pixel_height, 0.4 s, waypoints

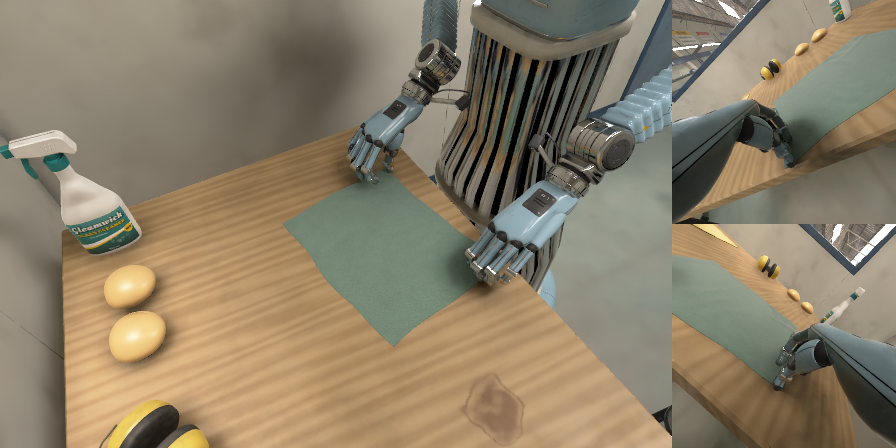R 42 629 703, 0 100 -3, -82 -2 -57, 27, tips 16 68 126, 25 111 127, 6 111 127, -11 112 122, -28 115 106. L 220 629 454, -4 100 1, 82 3 58, 28, tips 16 -66 127, 25 -111 127, 6 -111 127, -11 -113 122, -28 -115 106. Camera 644, -7 75 66, 100 9 0

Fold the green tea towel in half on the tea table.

R380172011500500500496t500504502i500495501m500495501r500495500l500495500 L492260010500500499493t500495501i500505500m500505500r500505500l500505500
